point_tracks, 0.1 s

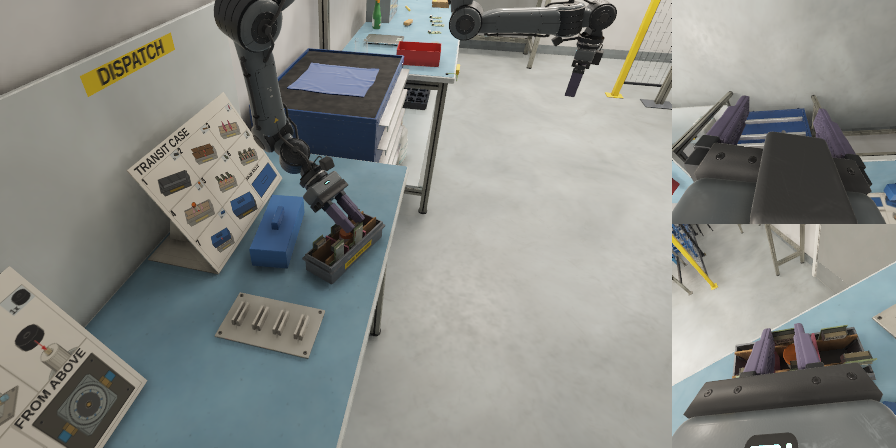R 40 -4 961, 66 75 -5, -61 50 -61, 30. L 749 -433 1298, 1 77 64, -50 55 -66, 94. Base. Camera 708, -1 -77 -64
0: (318.1, 183.0, 0.966)
1: (358.1, 215.9, 0.976)
2: (345.6, 226.6, 0.946)
10: (586.4, 46.2, 1.222)
11: (569.6, 92.0, 1.260)
12: (574.0, 80.1, 1.336)
base: (0.000, 0.000, 0.000)

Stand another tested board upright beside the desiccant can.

0: (318.2, 183.7, 0.968)
1: (357.4, 217.2, 0.976)
2: (346.4, 226.6, 0.949)
10: (586.5, 46.2, 1.222)
11: (569.6, 92.0, 1.260)
12: (574.0, 80.1, 1.336)
